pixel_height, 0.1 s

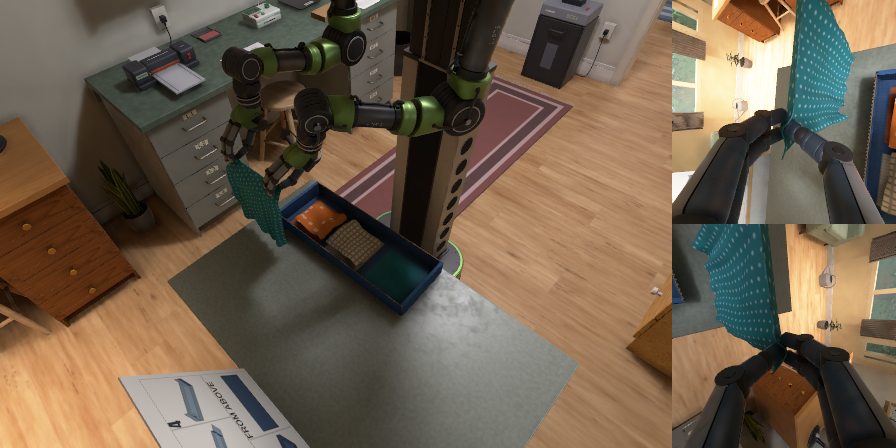R -321 689 822, -45 70 -55, -51 -71 -49, 0, tips 0 -7 147, 12 5 148, -12 4 148. L -201 690 698, -70 67 -24, 51 71 49, 0, tips 0 6 146, 12 -5 148, -12 -5 147. Base. Camera 950, -5 77 64, 100 7 0

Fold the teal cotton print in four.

R231158257500500500500t500512495i500491496m500490496 L271189256500500500501t500489495i500509495m500508496 B500500500
